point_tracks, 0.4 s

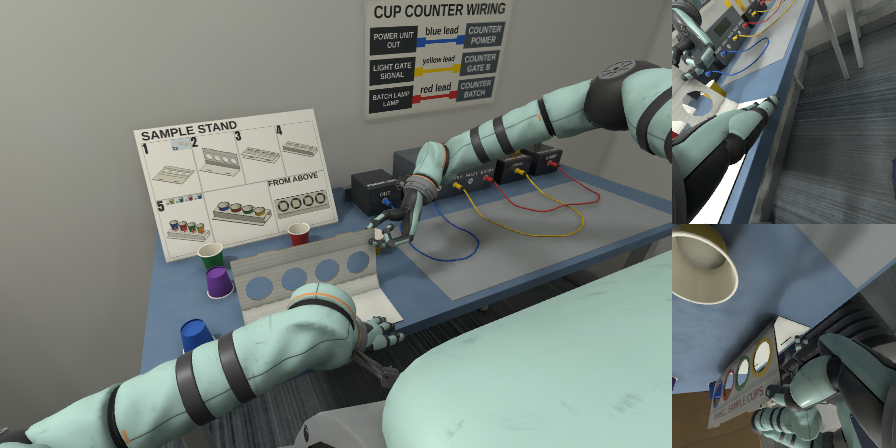R 67 21 615, -93 28 -23, 32 93 -16, 2, tips 13 29 104, 13 50 105, 5 36 61. L 55 225 500, 13 90 43, -41 44 -80, 26, tips 46 -87 62, 22 -120 81, 4 -132 82. Base. Camera 444, -4 -86 -51
0: (427.0, 216.6, 0.643)
1: (369.2, 228.8, 0.616)
2: (373.2, 239.8, 0.613)
3: (0.013, 0.029, 0.104)
4: (0.013, 0.050, 0.105)
5: (0.005, 0.036, 0.061)
10: (364.0, 309.4, 0.449)
11: (366.0, 384.1, 0.482)
12: (375.7, 359.7, 0.519)
13: (0.046, -0.087, 0.062)
14: (0.022, -0.120, 0.081)
15: (0.004, -0.132, 0.082)
base: (0.000, 0.000, 0.000)

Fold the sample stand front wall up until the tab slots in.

0: (425.8, 218.7, 0.641)
1: (368.3, 230.6, 0.611)
2: (371.6, 241.0, 0.609)
3: (0.013, 0.037, 0.101)
4: (0.015, 0.041, 0.102)
5: (0.005, 0.037, 0.056)
10: (364.3, 311.3, 0.454)
11: (367.6, 382.8, 0.489)
12: (374.0, 366.6, 0.515)
13: (0.047, -0.088, 0.063)
15: (0.002, -0.118, 0.095)
